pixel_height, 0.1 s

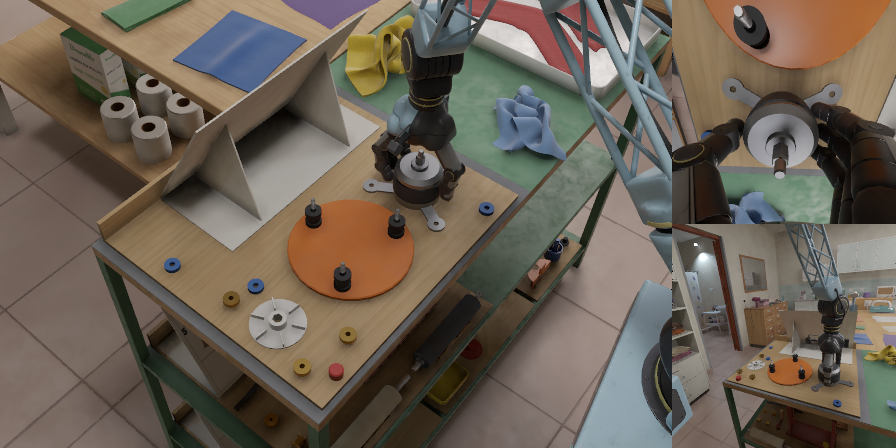R 149 1045 997, 0 100 0, -77 0 64, 94, tips 0 -65 176, 30 44 178, 0 52 178, -30 41 178. Camera 1102, 0 77 64, 100 0 0

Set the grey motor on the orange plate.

R417173057500500500477t500529498i500493499m500486499r500494499
